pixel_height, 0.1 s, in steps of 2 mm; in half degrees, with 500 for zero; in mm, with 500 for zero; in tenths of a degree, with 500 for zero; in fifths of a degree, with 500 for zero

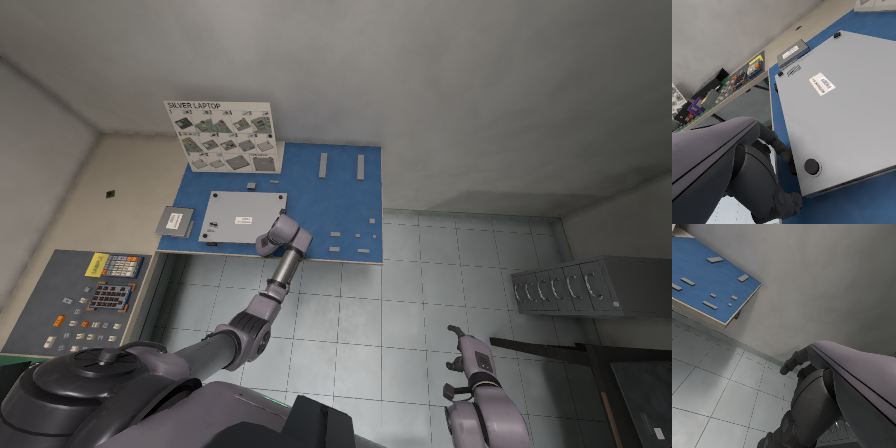R 335 733 -95, 0 100 0, 32 0 95, 56, tips 15 -2 124, 25 95 126, 5 44 74, -11 40 66, -27 38 60. L -253 874 244, 9 100 1, 98 -9 19, 25, tips 14 -18 124, 23 -72 124, 5 -44 74, -11 -40 66, -27 -38 59. Base. Head 19 69. Camera 1710, 0 93 36, 100 0 0

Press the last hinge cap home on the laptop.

R452346489500500500500t500501501i500500500m500500500r500500500l500500500 L274246416500501497502t500501501i500496501m500500499r500500500l500500499 B500500500
